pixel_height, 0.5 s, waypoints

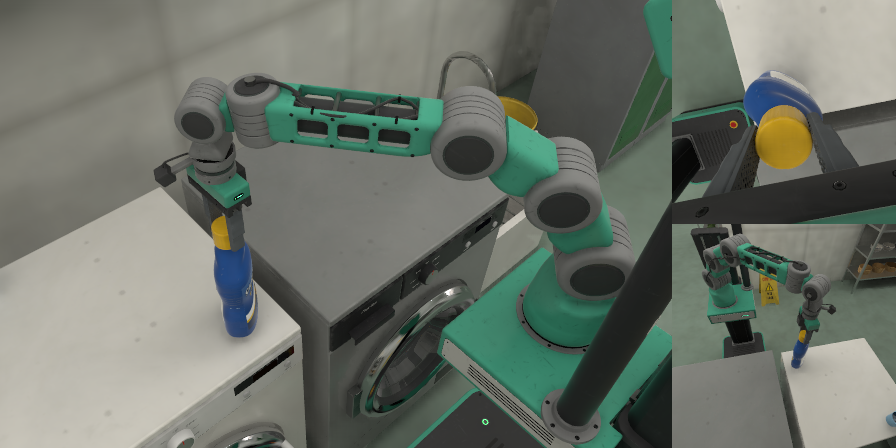R -179 808 733, 0 100 0, -68 0 73, 48. Camera 1074, 1 73 68, 100 -1 0

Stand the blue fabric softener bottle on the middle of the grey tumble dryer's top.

R283168268500537500479
